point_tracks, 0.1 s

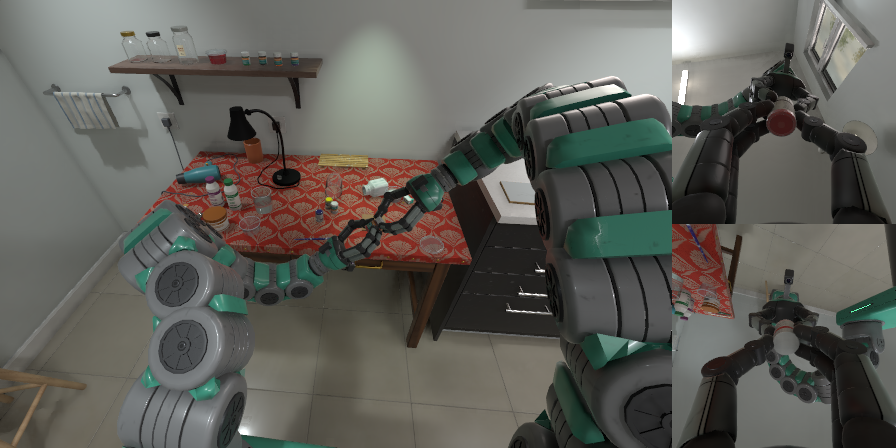R 112 -9 687, -77 57 29, 29 72 -63, 19, tips 0 -18 145, 12 18 146, -12 18 146. L 85 9 696, 77 -57 -29, -21 -66 73, 17, tips 0 17 144, 12 -18 146, -12 -17 146. Camera 738, 0 -74 -67
0: (425.8, 188.9, 0.652)
1: (379.0, 213.6, 0.699)
2: (385.4, 225.3, 0.675)
3: (0.000, -0.018, 0.145)
4: (0.012, 0.018, 0.146)
5: (-0.012, 0.018, 0.146)
10: (331.9, 253.7, 0.731)
11: (368.0, 221.9, 0.709)
12: (372.6, 232.2, 0.683)
13: (0.000, 0.017, 0.144)
14: (0.012, -0.018, 0.146)
15: (-0.012, -0.017, 0.146)

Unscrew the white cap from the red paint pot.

0: (426.6, 189.2, 0.653)
1: (380.8, 216.0, 0.694)
2: (385.1, 223.4, 0.681)
3: (0.000, 0.001, 0.137)
4: (0.012, 0.002, 0.140)
5: (-0.012, 0.002, 0.139)
10: (331.9, 253.7, 0.731)
11: (368.9, 223.9, 0.704)
12: (371.7, 230.0, 0.688)
13: (0.000, -0.009, 0.131)
14: (0.012, 0.003, 0.137)
15: (-0.012, 0.006, 0.136)
